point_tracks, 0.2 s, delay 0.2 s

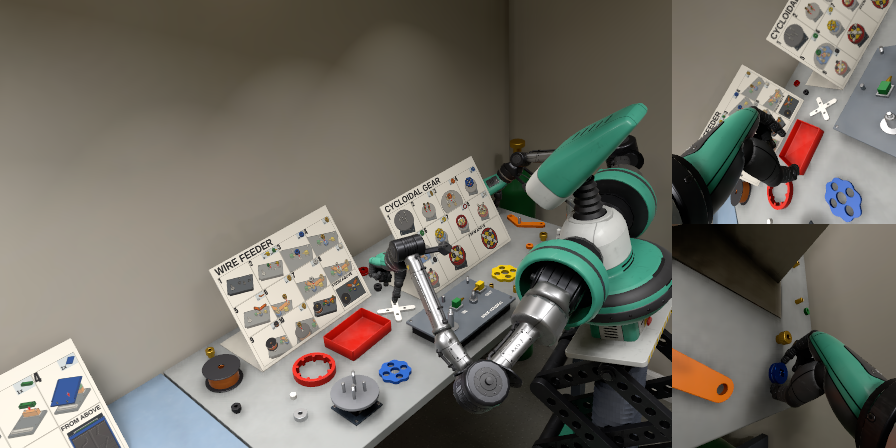R 521 -51 2388, 4 67 74, -97 21 -13, 22, tips 15 21 124, 15 72 126, 6 44 74, -10 40 66, -21 39 59. L 134 161 1696, -4 85 53, 26 52 -81, 33, tips 15 -14 124, 15 -79 126, 7 -44 74, -10 -41 66, -21 -39 59. Base. Camera 1169, -12 -87 -48
0: (489.2, 183.9, 2.299)
1: (490.5, 207.2, 2.391)
2: (479.2, 209.7, 2.385)
3: (0.015, 0.021, 0.124)
4: (0.015, 0.072, 0.126)
5: (0.006, 0.044, 0.074)
6: (-0.010, 0.040, 0.066)
7: (-0.021, 0.039, 0.059)
10: (393.8, 248.2, 1.633)
11: (393.0, 294.9, 1.675)
12: (386.1, 282.0, 1.718)
13: (0.015, -0.014, 0.124)
14: (0.015, -0.079, 0.126)
15: (0.007, -0.044, 0.074)
16: (-0.010, -0.041, 0.066)
17: (-0.021, -0.039, 0.059)
base: (0.000, 0.000, 0.000)

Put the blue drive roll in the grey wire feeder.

0: (489.2, 184.1, 2.300)
1: (488.1, 208.0, 2.391)
2: (481.8, 209.4, 2.388)
3: (0.016, 0.025, 0.124)
4: (0.016, 0.066, 0.125)
6: (-0.010, 0.041, 0.066)
7: (-0.021, 0.040, 0.059)
10: (393.9, 248.1, 1.633)
11: (393.0, 294.8, 1.675)
12: (386.1, 281.9, 1.718)
13: (0.015, -0.013, 0.125)
14: (0.015, -0.080, 0.126)
15: (0.007, -0.044, 0.073)
